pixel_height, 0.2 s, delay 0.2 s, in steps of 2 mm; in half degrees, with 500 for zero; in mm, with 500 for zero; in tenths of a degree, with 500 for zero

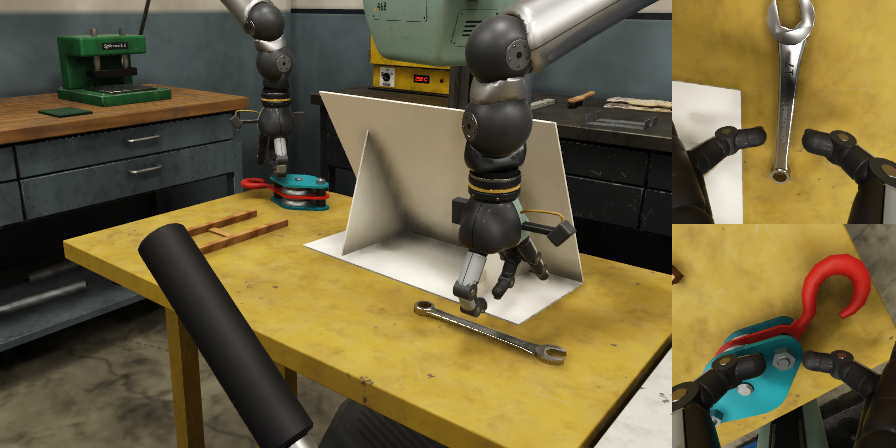R -123 347 1355, 0 100 0, -24 0 97, 28, tips 0 -24 129, 23 100 131, 0 22 131, -23 103 129. L 195 359 749, 6 100 6, -67 9 -74, 28, tips 0 24 129, 23 -100 131, 0 -22 131, -23 -103 129. Base. Camera 1263, 0 32 95, 100 0 0

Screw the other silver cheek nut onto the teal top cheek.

R277174458500403500501t500500500i500504496m500501500r500499500 L488303452500500500501t500500500i500497497m500500500r500500500 B500500500
